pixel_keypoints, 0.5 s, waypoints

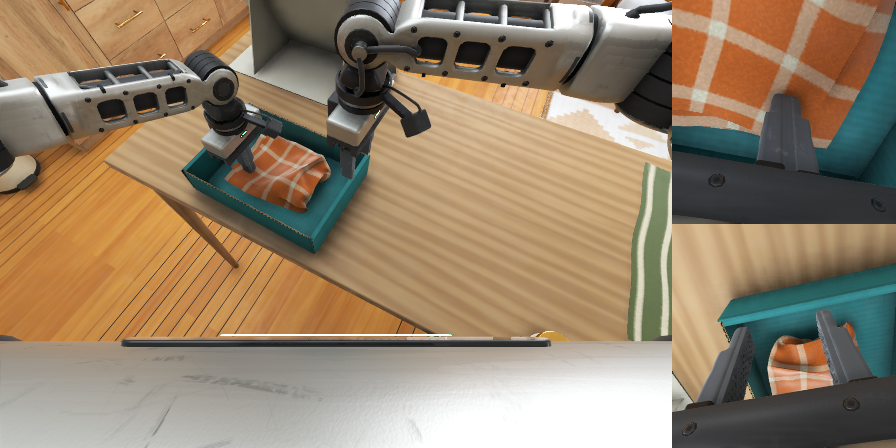R 35 -110 492, 0 45 89, -49 78 -39, 50. L -187 -124 626, 0 45 89, -49 78 -39, 0. Base. Head 0 63. Camera 521, 0 -45 -89

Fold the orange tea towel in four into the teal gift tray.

R525313500 L388356495404425494411412498 B500500500 E501500
